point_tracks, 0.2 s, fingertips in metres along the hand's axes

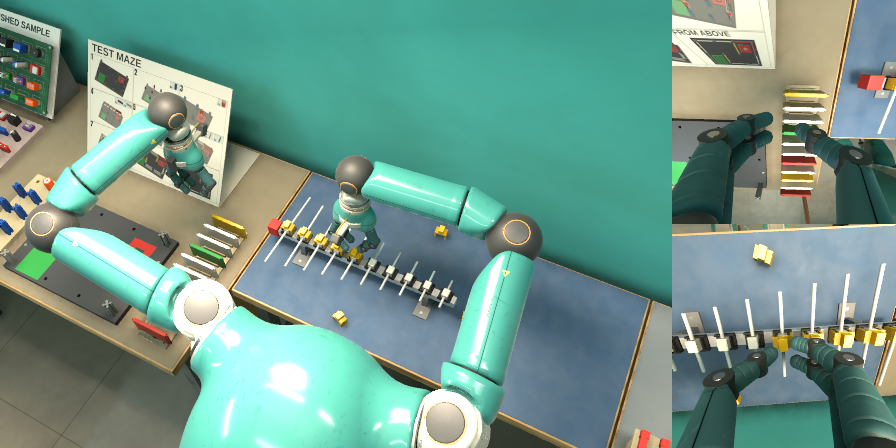R 39 43 1361, 2 56 83, -88 -38 27, 12, tips 0 -15 146, 12 15 147, -12 14 146. L -305 -79 1411, 5 57 82, 87 37 -31, 24, tips 0 21 146, 12 -20 147, -12 -20 147. Base. Camera 1262, -5 -57 -82
0: (353.9, 210.6, 1.261)
1: (360.4, 246.4, 1.356)
2: (346.7, 240.4, 1.365)
3 thumb: (0.000, -0.015, 0.146)
4 index: (0.012, 0.015, 0.147)
5 middle: (-0.012, 0.014, 0.146)
10: (181.5, 150.6, 1.312)
11: (203.2, 190.5, 1.404)
12: (187.1, 183.5, 1.417)
13 thumb: (0.000, 0.021, 0.146)
14 index: (0.012, -0.020, 0.147)
15 middle: (-0.012, -0.020, 0.147)
base: (0.000, 0.000, 0.000)

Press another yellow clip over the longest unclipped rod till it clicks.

0: (350.8, 214.6, 1.243)
1: (359.7, 251.6, 1.336)
2: (341.8, 243.5, 1.348)
3 thumb: (0.000, -0.021, 0.146)
4 index: (0.012, 0.019, 0.147)
5 middle: (-0.012, 0.019, 0.146)
10: (181.6, 150.6, 1.312)
11: (203.3, 190.6, 1.404)
12: (187.2, 183.5, 1.417)
13 thumb: (0.000, 0.021, 0.145)
14 index: (0.012, -0.019, 0.147)
